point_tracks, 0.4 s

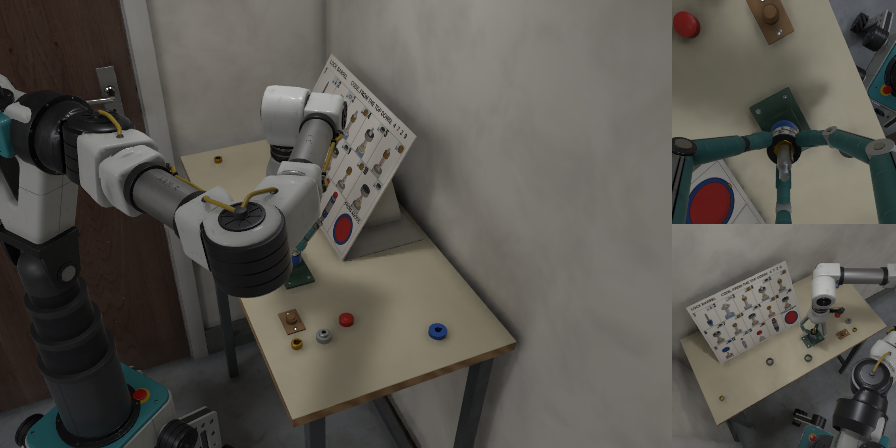R -86 36 1256, 0 78 63, -82 -36 45, 25, tips 0 -19 199, 16 9 198, -16 9 198. Base. Camera 875, 0 -79 -61
0: (288.7, 191.8, 1.180)
1: (300.4, 245.7, 1.246)
2: (282.4, 237.2, 1.266)
3: (0.000, -0.019, 0.199)
4: (0.016, 0.009, 0.198)
5: (-0.016, 0.009, 0.198)
base: (0.000, 0.000, 0.000)

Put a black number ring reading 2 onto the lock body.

0: (288.7, 192.8, 1.182)
1: (296.8, 244.9, 1.251)
2: (285.9, 239.6, 1.264)
3: (0.000, -0.004, 0.193)
4: (-0.001, -0.001, 0.192)
5: (0.002, -0.002, 0.191)
